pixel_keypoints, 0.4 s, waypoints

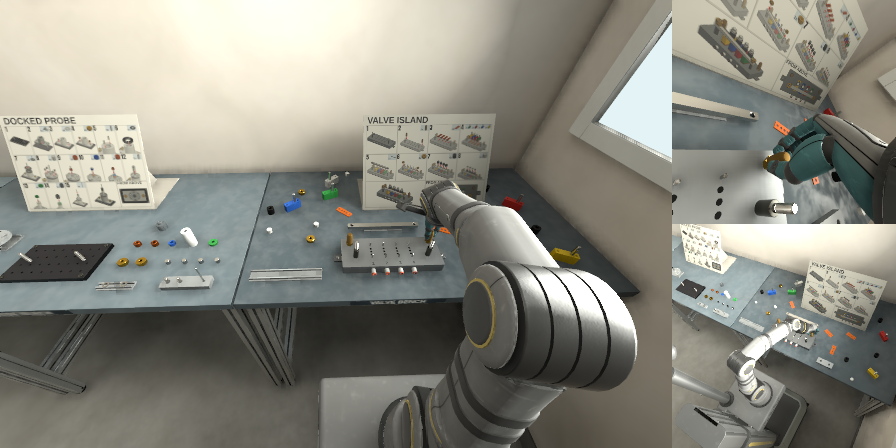R 260 27 678, -2 73 69, 64 -52 57, 9, tips 13 28 104, 18 49 105, 3 50 106. Base. Camera 552, 0 -72 -69

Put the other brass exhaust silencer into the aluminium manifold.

R607463498590513514597515487t501511497i499492497m501494498 B500500500
